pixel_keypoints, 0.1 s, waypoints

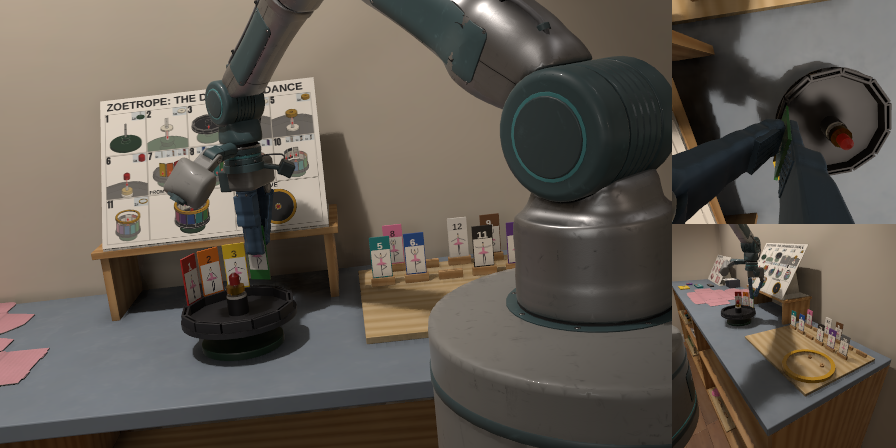R -136 39 1305, 12 97 23, -40 26 -88, 2. Base. Camera 1213, -11 -97 -23

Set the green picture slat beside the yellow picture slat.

R410432501423533499418537503 B501501500
